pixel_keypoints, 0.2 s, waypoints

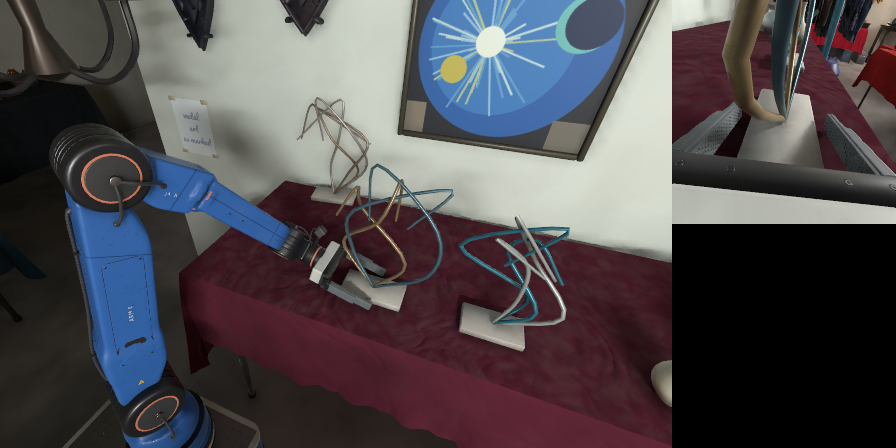R 104 172 905, 89 44 -13, -38 53 -75, 122. Camera 684, 1 -81 -58

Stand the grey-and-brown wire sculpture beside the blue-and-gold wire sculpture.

R496561502
